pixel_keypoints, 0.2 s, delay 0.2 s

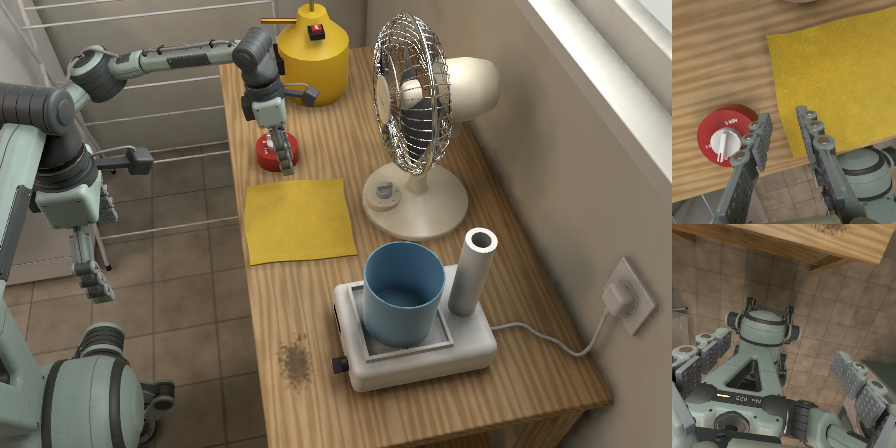R -296 44 760, 0 64 77, 20 76 -62, 116. L -98 -127 1151, 17 67 73, 12 72 -69, 32. Camera 1678, 0 -64 -77

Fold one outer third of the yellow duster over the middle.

R241456500 L446347526460430525459405524
